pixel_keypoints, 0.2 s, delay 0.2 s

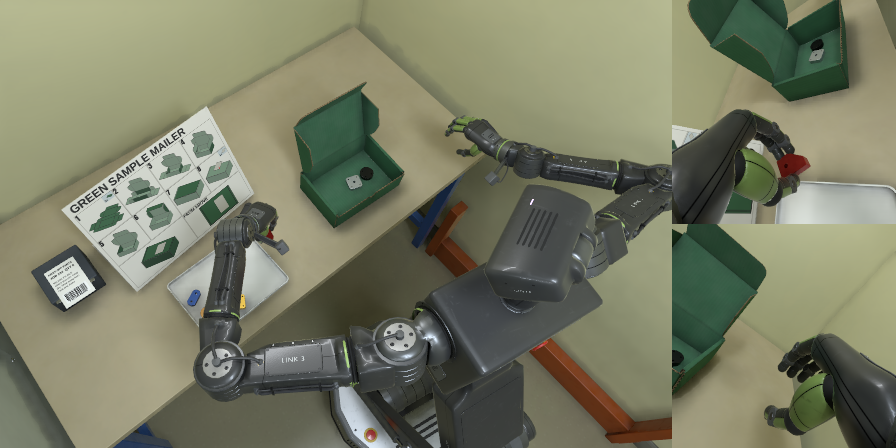R 331 -228 1366, -41 1 91, -52 -82 -23, 45, tips 15 17 125, 21 77 125, 4 77 125, -13 77 121, -27 80 110. L -181 21 1266, -9 42 90, -35 84 -42, 22, tips 15 -27 124, 24 -64 125, 6 -64 125, -10 -43 56, -22 -41 51. Base. Camera 1280, 8 -44 -89

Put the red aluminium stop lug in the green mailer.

R647365500624393501611359499t500500500i500501500m500499500r500500500l500500500 L454464515453503516453488511t501483496i499507498m500509497r500500500l500500500 B500500500
